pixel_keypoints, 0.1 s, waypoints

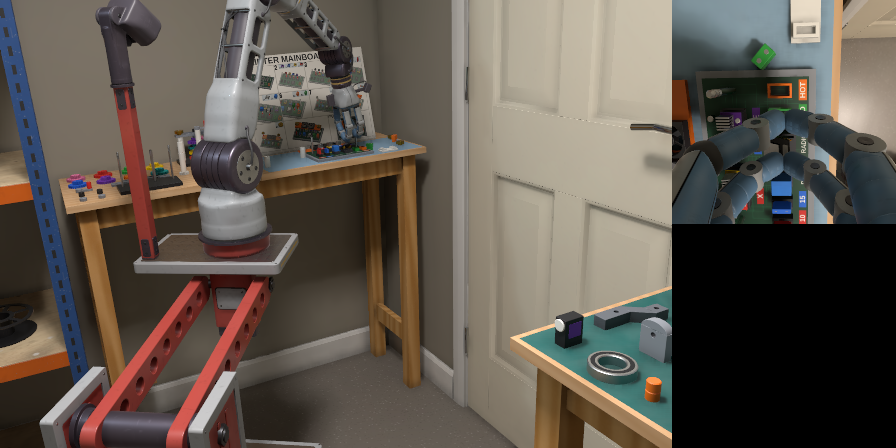R 46 -265 1920, 19 89 42, 43 31 -85, 0, tips 18 -5 146, 18 7 146, -18 5 147, -18 -7 147. Base. Camera 1272, -6 -95 -32

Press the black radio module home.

R508312501513369502518372498t500504498i500495498m500495497r500505498 B500500500
